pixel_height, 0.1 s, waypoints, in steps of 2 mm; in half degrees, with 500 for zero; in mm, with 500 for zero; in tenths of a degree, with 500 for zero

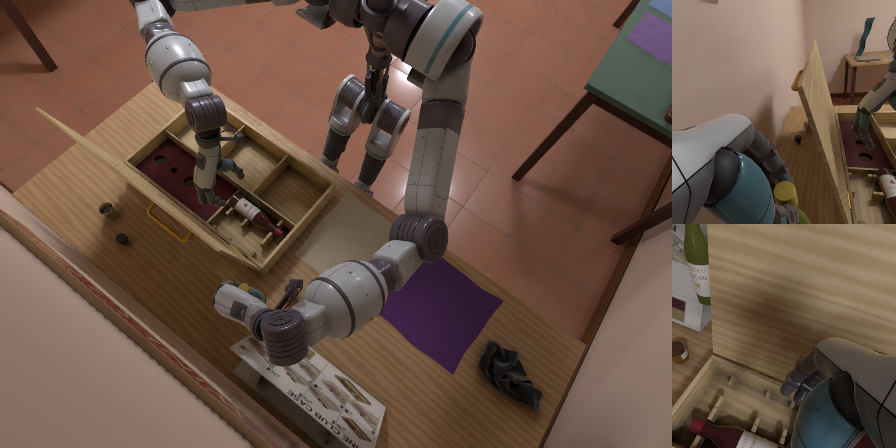R -221 1151 607, 38 92 8, -58 31 -76, 75, tips 21 10 154, 30 106 155, 6 106 155. L -138 1035 268, 0 91 42, 98 8 -18, 16, tips 21 -39 152, 29 -78 154, 6 -73 155. Base. Camera 2197, 7 91 40, 100 -8 0

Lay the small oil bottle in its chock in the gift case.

R229187526489505493501t500500500i500500500m500500500 L252286591501500500486t504467487i500522492m501513493 B499500500
